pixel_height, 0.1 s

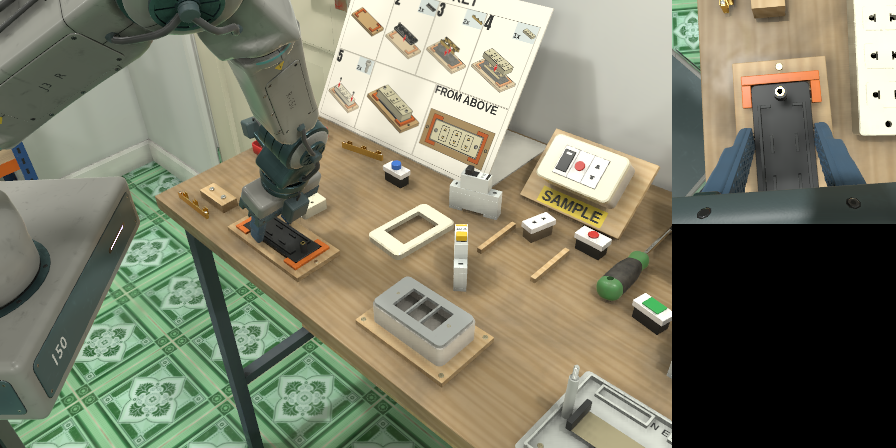R -151 609 797, -27 90 34, 75 -3 66, 49. Camera 636, -5 61 79, 100 9 0

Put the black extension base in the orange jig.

R272224026500500500514
